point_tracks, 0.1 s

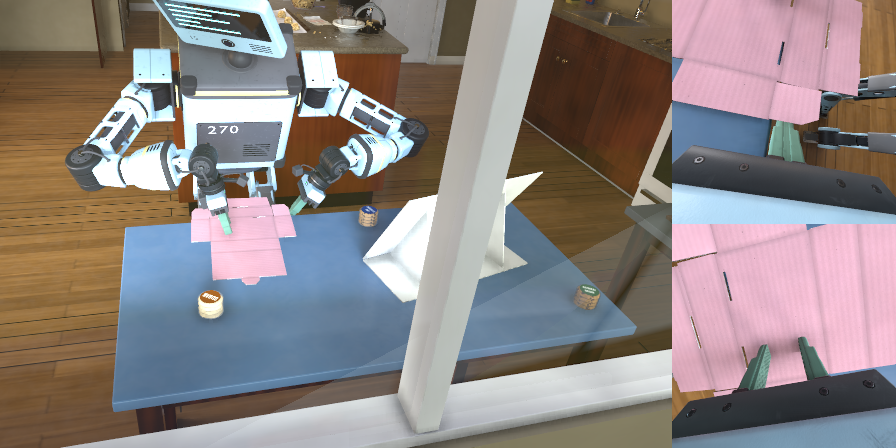R -304 4 1582, 18 80 57, 24 53 -81, 40. L -135 -31 1702, -63 72 31, -21 -54 82, 0. Base. Camera 882, 8 -84 -53
0: (213.0, 188.4, 1.513)
1: (225.1, 218.7, 1.606)
2: (226.9, 230.1, 1.558)
10: (314.7, 183.2, 1.665)
11: (289.7, 210.9, 1.710)
12: (290.6, 214.4, 1.694)
base: (0.000, 0.000, 0.000)

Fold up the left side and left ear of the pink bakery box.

0: (212.9, 189.8, 1.516)
1: (224.7, 219.8, 1.610)
2: (226.6, 231.3, 1.561)
10: (313.8, 180.9, 1.658)
11: (288.6, 208.7, 1.704)
12: (289.5, 212.1, 1.687)
